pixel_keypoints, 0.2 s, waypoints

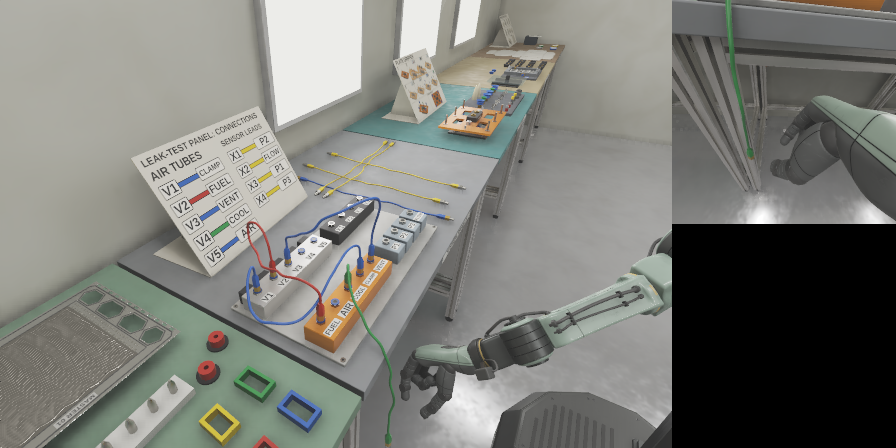R 168 371 777, -35 92 20, -64 -39 67, 17, tips 19 31 149, 20 81 150, 8 53 89, -13 48 80. Base. Camera 1410, -2 -84 -55

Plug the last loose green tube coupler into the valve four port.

R594697531581777529567760527t500500500i500500500m500500500r500500500 B500500500
